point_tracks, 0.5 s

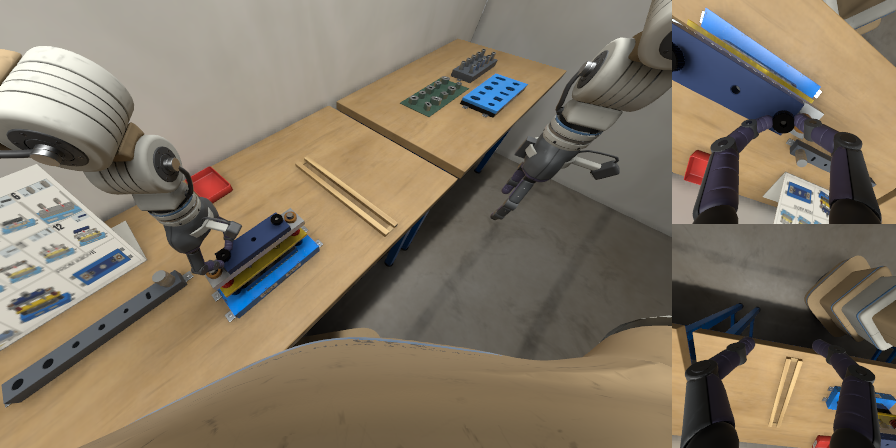R 347 -48 466, 0 55 83, -59 67 -45, 68, tips 0 -43 146, 0 42 147. L -229 62 454, 0 55 83, -20 82 -54, 22, tips 0 19 145, 0 -20 146. Base. Head -9 56. Camera 597, 0 -55 -83
0: (547.6, 152.9, 0.366)
1: (506.9, 187.2, 0.486)
2: (496.0, 213.6, 0.446)
3: (0.000, -0.043, 0.146)
4: (0.000, 0.042, 0.147)
10: (190.2, 220.5, 0.354)
11: (216.9, 263.2, 0.443)
12: (226.7, 244.7, 0.465)
13: (0.000, 0.019, 0.145)
14: (0.000, -0.020, 0.146)
base: (0.000, 0.000, 0.000)
head: (-0.152, 0.983)

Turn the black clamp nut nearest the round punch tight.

0: (547.6, 152.9, 0.366)
1: (506.9, 187.2, 0.485)
2: (496.0, 213.5, 0.446)
10: (189.1, 220.3, 0.354)
11: (214.5, 256.4, 0.450)
12: (228.1, 251.2, 0.457)
13: (0.000, 0.006, 0.140)
14: (0.000, 0.003, 0.137)
